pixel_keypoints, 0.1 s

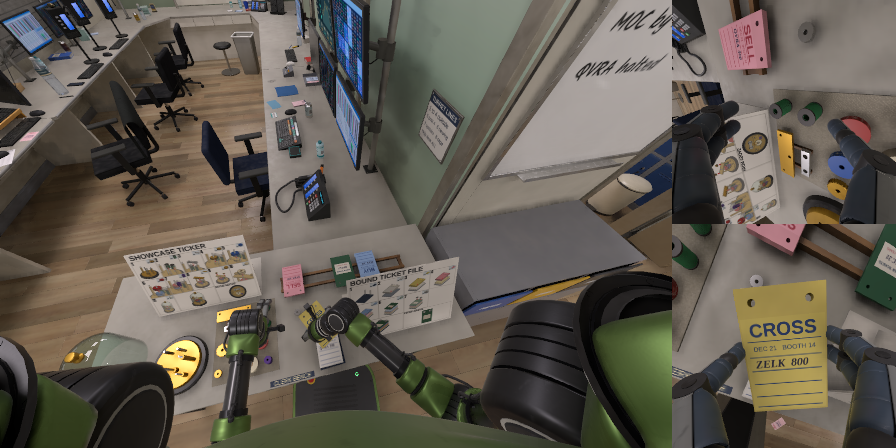R -64 357 814, -14 28 95, 75 -60 28, 82, tips 0 -49 145, 12 50 147, -12 50 147. L -257 346 829, -7 3 100, 2 100 -2, 98, tips 0 59 146, 12 -57 147, -12 -57 147. Base. Camera 989, 0 -59 -81

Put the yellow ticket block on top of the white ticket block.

R495677476482677484504661471t500524497i500480499m500480499 L421660500430664500430612500t500500500i500499500m500499500 B500500500
